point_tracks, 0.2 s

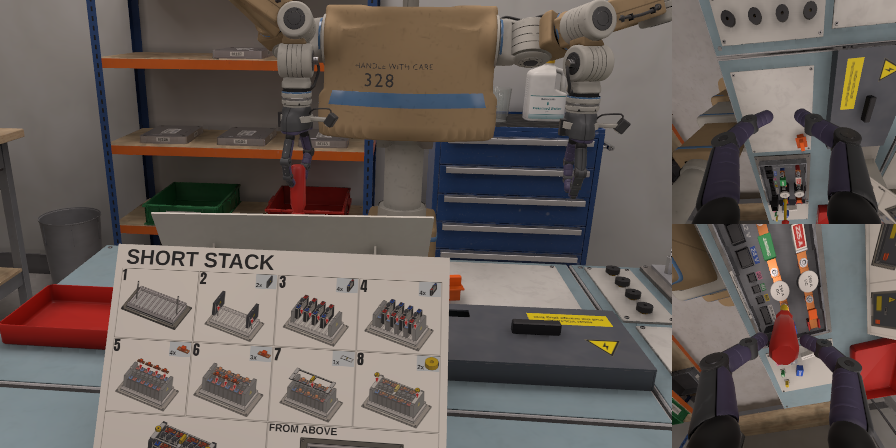R -80 -98 1279, -1 95 32, -40 29 -87, 37, tips 0 -27 146, 0 27 146. L 458 -70 1194, -1 95 32, -13 32 -94, 24, tips 0 20 146, 0 -20 146. Base. Camera 537, 1 -95 -32
0: (295.9, 118.3, 1.240)
1: (302.8, 172.9, 1.304)
2: (290.2, 179.1, 1.254)
3: (0.000, -0.027, 0.146)
4: (0.000, 0.027, 0.146)
10: (578.6, 125.3, 1.155)
11: (572.8, 189.9, 1.173)
12: (567.7, 184.0, 1.214)
13: (0.000, 0.020, 0.146)
14: (0.000, -0.020, 0.146)
base: (0.000, 0.000, 0.000)

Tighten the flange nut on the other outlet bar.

0: (295.9, 118.3, 1.240)
1: (301.9, 173.4, 1.300)
2: (291.2, 178.6, 1.258)
3: (0.000, -0.023, 0.146)
4: (0.000, 0.022, 0.146)
14: (0.000, -0.021, 0.146)
